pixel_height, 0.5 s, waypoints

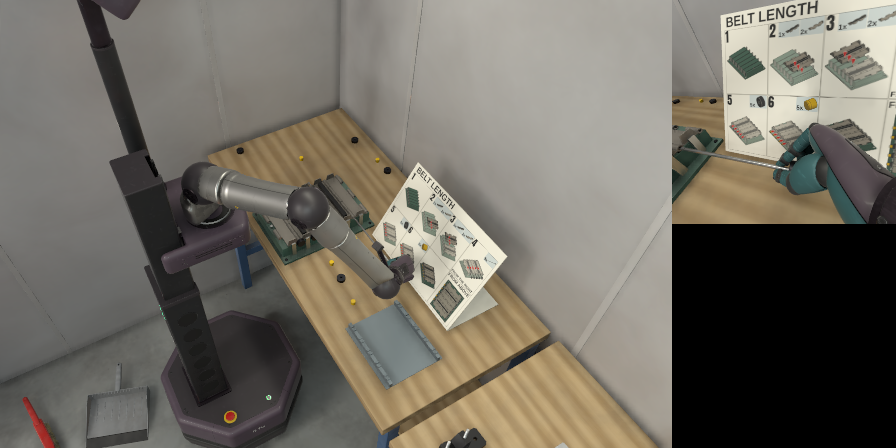R 175 1430 1090, -30 74 60, 89 0 45, 0, tips 15 38 125, 17 53 126, 6 44 66, -10 41 59, -21 40 54. Base. Camera 1488, 0 75 66, 100 -1 0

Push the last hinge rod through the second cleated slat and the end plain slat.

R388260053t502508498i501495499m500500501r500499500l500500500
